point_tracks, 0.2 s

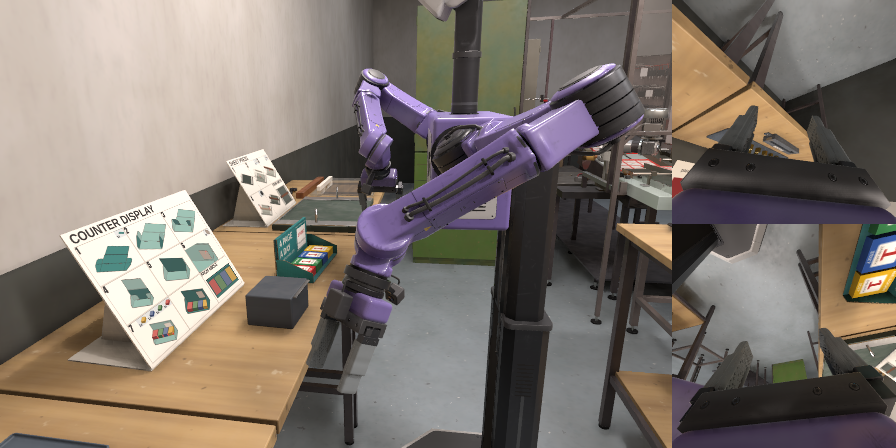R 134 -49 1317, 14 74 66, -96 -5 26, 94. L -6 212 656, -35 94 -2, 57 20 -79, 70. Base. Camera 1374, -3 -96 -27
0: (377.7, 172.6, 1.238)
1: (400.7, 206.9, 1.302)
2: (361.9, 205.4, 1.333)
10: (360.2, 292.0, 0.658)
11: (349.8, 384.9, 0.620)
12: (314.3, 356.3, 0.692)
base: (0.000, 0.000, 0.000)

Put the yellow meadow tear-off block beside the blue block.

done
